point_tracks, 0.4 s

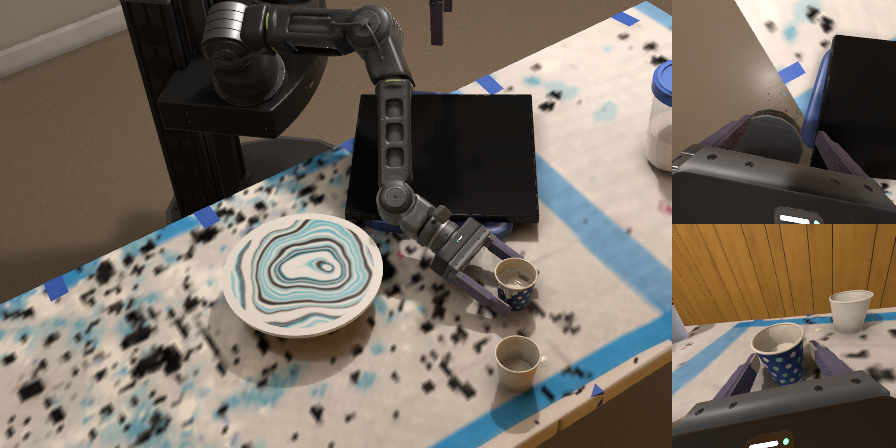R 310 114 1631, 78 58 -24, -61 60 -52, 84. L 220 -419 1980, 8 69 72, -23 71 -66, 110. Camera 1298, -8 -69 -71
0: (459.4, 248.7, 1.659)
1: (531.4, 270.7, 1.657)
2: (500.4, 309.6, 1.604)
10: (440.8, -29.6, 1.894)
11: (435.9, 39.7, 1.937)
12: (445.7, 3.9, 2.023)

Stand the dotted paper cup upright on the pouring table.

0: (453.7, 244.2, 1.662)
1: (525.6, 266.2, 1.661)
2: (494.5, 304.9, 1.607)
10: (440.7, -29.7, 1.894)
11: (435.9, 39.6, 1.937)
12: (445.6, 3.9, 2.023)
